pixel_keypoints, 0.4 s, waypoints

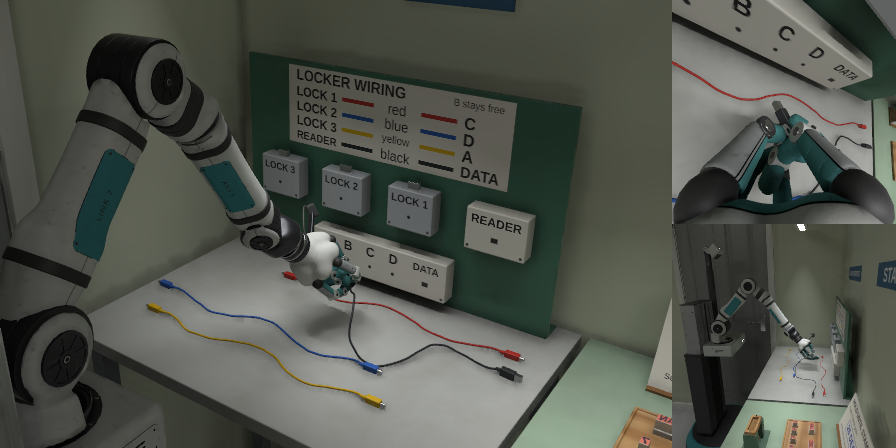R 22 107 1476, 61 42 68, 44 53 -72, 14, tips 0 18 124, -22 7 81, 11 7 142, -11 7 142, 12 14 101. Base. Camera 788, 1 -91 -41

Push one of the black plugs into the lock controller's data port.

R479562507531581483534589488t500508487i502499512m486497494r514497494l507495492 B500500500
